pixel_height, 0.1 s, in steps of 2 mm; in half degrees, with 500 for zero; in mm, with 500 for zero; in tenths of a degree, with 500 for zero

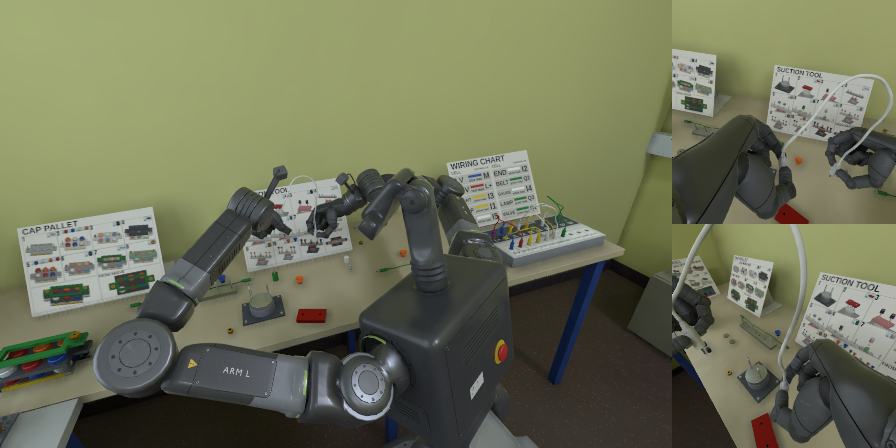R -92 467 826, -45 77 -45, -71 0 71, 2, tips 18 34 107, 18 56 108, 7 45 62, -10 43 56, -22 42 51. L -162 398 756, 45 76 46, 71 0 -70, 2, tips 17 -34 107, 18 -56 108, 7 -45 63, -10 -43 56, -22 -42 51. Base. Camera 1496, -3 46 89, 100 6 0

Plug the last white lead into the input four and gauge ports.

R314236514500500500498t499503498i501493496m500500500r500500500l500500500 L284228549500500500498t500498499i501507496m500500500r500500500l500500500 B491470482
